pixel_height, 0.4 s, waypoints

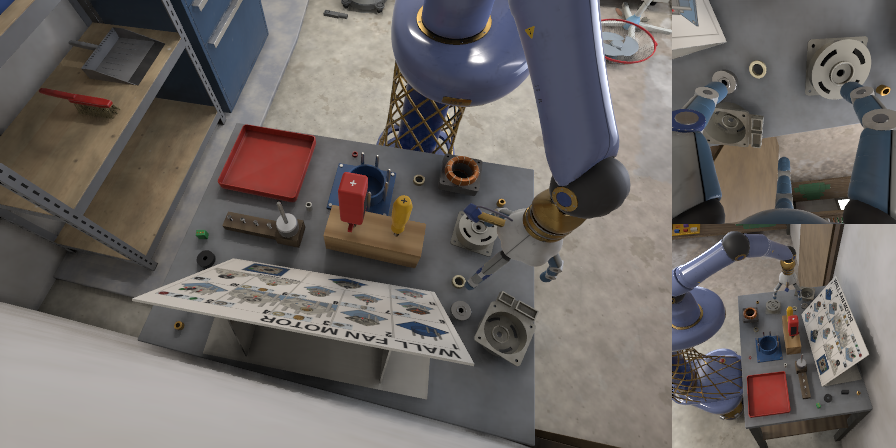R 270 602 211, 0 100 0, 82 0 58, 136, tips 0 -76 147, 66 38 146, -66 38 147. Base. Camera 688, -4 90 43, 100 5 0

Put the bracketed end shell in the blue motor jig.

R516315066499459500501i500501500m500500499 B500500500
